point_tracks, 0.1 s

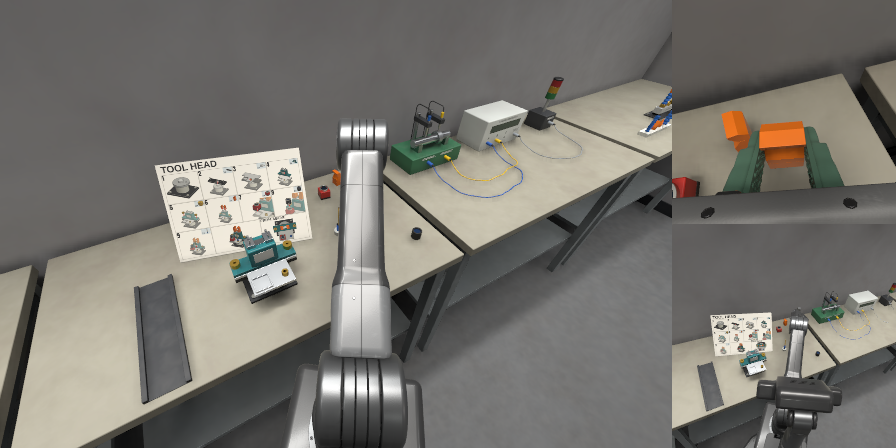R 68 -220 1176, -22 -4 97, 96 -21 20, 32. Base. Camera 736, 0 -73 -68
0: (361.7, 161.9, 1.059)
1: (346.1, 167.8, 1.170)
2: (358.6, 165.5, 1.181)
base: (0.000, 0.000, 0.000)

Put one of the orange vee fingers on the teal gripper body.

0: (364.5, 156.7, 1.008)
1: (348.3, 163.8, 1.118)
2: (353.0, 162.5, 1.124)
